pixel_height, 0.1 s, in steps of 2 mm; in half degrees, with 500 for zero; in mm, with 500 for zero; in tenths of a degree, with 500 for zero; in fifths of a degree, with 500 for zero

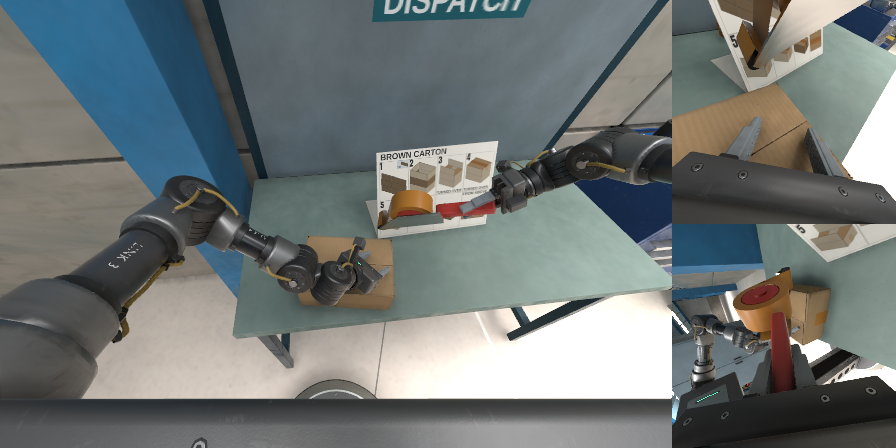R 323 459 407, -84 52 -15, 50 85 15, 22. L 113 620 353, 60 57 56, 69 0 -73, 60. Base. Head 0 52. Camera 1589, 0 78 62, 100 0 0

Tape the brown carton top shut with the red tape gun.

R450200574482492500478 L374264480498501502500 B500500500
